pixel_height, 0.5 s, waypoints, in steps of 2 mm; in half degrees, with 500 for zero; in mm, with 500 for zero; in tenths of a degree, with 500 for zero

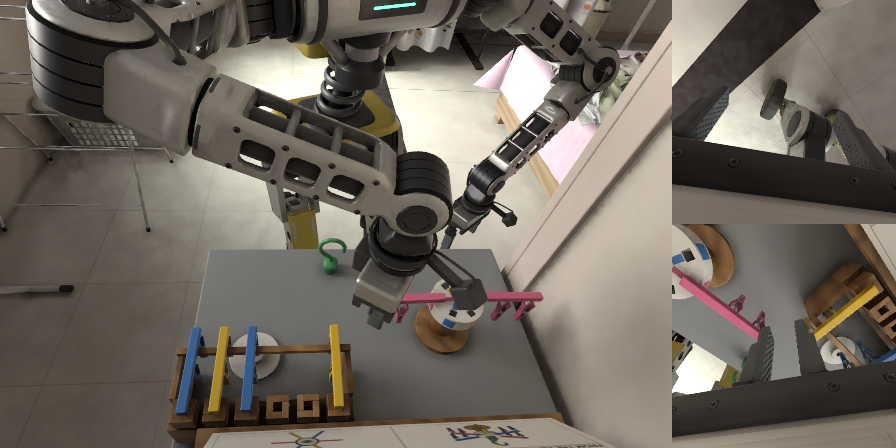R 93 452 259, 1 100 0, -49 0 -87, 24. L 376 763 652, 0 100 0, -76 0 -65, 110. Base. Camera 1405, 6 74 66, 100 -7 0

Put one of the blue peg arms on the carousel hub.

R309343474500565501500 L458237321 B500500500
